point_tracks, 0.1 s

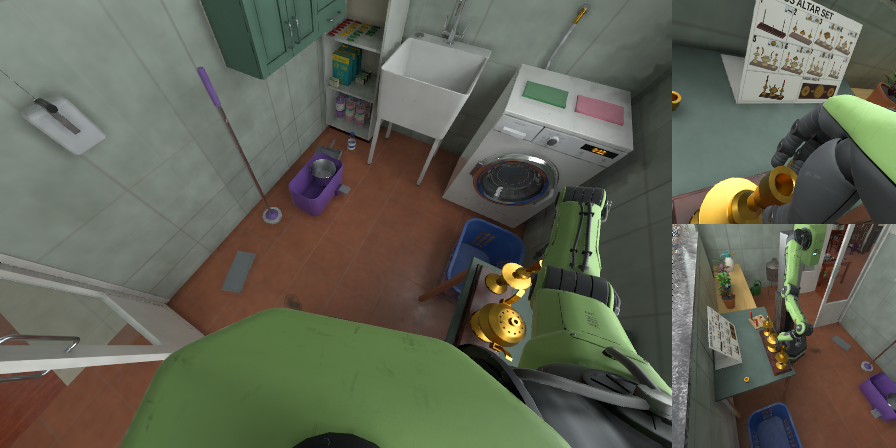R 610 121 655, 0 45 89, 25 87 -43, 33, tips 13 21 124, 25 70 126, 5 69 125, -10 40 59. Base. Camera 932, 0 -48 -88
0: (584.4, 250.6, 0.548)
1: (537.6, 256.1, 0.667)
2: (549.5, 273.3, 0.644)
3: (0.013, 0.021, 0.124)
4: (0.025, 0.070, 0.126)
5: (0.005, 0.069, 0.125)
6: (-0.010, 0.040, 0.059)
base: (0.000, 0.000, 0.000)

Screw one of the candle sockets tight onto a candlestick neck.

0: (584.6, 251.5, 0.547)
1: (534.9, 256.7, 0.666)
2: (552.8, 273.4, 0.644)
3: (0.015, 0.019, 0.124)
4: (0.024, 0.073, 0.126)
5: (0.005, 0.073, 0.125)
6: (-0.010, 0.040, 0.064)
